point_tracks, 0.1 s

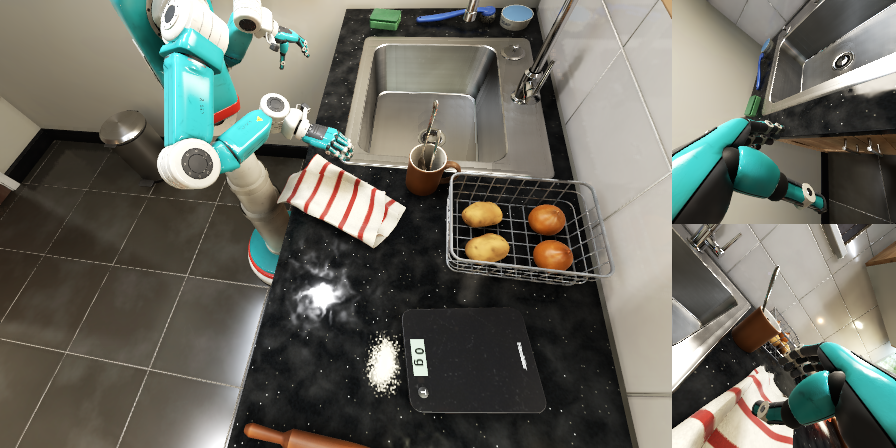R 11 -157 682, 51 51 69, 79 4 -62, 41, tips 10 5 82, 13 56 82, 3 56 83, -8 56 80, -19 58 72. L -109 -427 805, 9 47 88, -81 54 -21, 63, tips 10 8 81, 14 -69 82, 3 -70 83, -8 -70 80, -19 -69 68. Camera 625, -9 -47 -88
0: (309.0, 110.5, 0.600)
1: (329.5, 153.2, 0.701)
2: (351.3, 150.4, 0.664)
3: (0.010, 0.005, 0.082)
4: (0.013, 0.056, 0.082)
5: (0.003, 0.056, 0.083)
6: (-0.008, 0.056, 0.080)
7: (-0.019, 0.058, 0.072)
10: (282.3, 9.4, 0.699)
11: (279.7, 66.1, 0.796)
12: (306.7, 52.2, 0.813)
13: (0.010, 0.008, 0.081)
14: (0.014, -0.069, 0.082)
15: (0.003, -0.070, 0.083)
16: (-0.008, -0.070, 0.080)
17: (-0.019, -0.069, 0.068)

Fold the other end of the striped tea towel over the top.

0: (329.3, 117.8, 0.585)
1: (340.2, 160.4, 0.691)
2: (363.7, 162.1, 0.658)
7: (-0.019, 0.059, 0.072)
10: (282.3, 9.4, 0.699)
11: (279.7, 66.0, 0.796)
12: (306.7, 52.1, 0.813)
